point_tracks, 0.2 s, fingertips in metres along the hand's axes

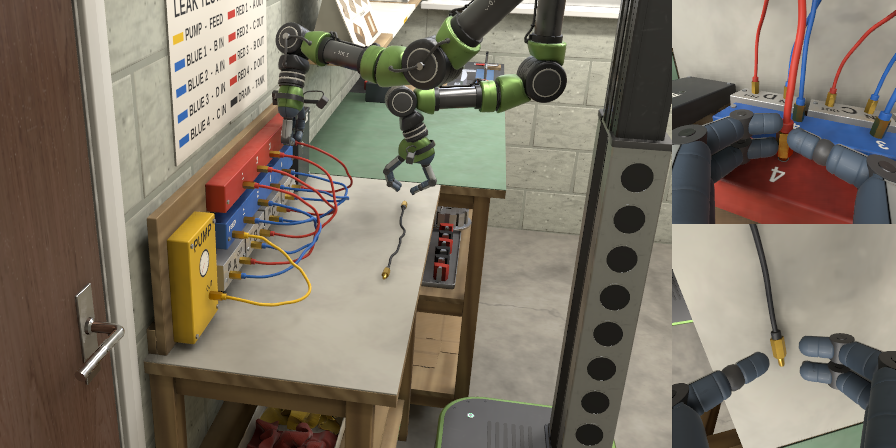R 175 -81 1968, -22 89 41, -95 -29 11, 23, tips 0 -20 129, 12 20 131, -12 20 130. L -102 -191 1826, 0 78 62, -20 61 -77, 5, tips 0 11 128, 12 -10 131, -12 -11 131. Base. Camera 1614, 2 -92 -40
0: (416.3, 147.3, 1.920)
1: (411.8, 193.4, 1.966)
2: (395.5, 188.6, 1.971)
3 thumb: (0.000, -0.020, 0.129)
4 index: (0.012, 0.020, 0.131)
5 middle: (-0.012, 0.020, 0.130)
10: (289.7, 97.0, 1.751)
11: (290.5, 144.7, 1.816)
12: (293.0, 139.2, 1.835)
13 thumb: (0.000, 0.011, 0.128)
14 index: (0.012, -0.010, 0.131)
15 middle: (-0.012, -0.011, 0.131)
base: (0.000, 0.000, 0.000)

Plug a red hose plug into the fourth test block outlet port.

0: (416.2, 147.3, 1.920)
1: (411.9, 193.5, 1.966)
2: (395.5, 188.6, 1.971)
5 middle: (-0.012, 0.019, 0.130)
10: (285.9, 95.8, 1.751)
11: (286.6, 143.0, 1.818)
12: (288.7, 138.5, 1.833)
13 thumb: (0.000, 0.002, 0.122)
14 index: (0.012, -0.002, 0.127)
15 middle: (-0.012, 0.003, 0.120)
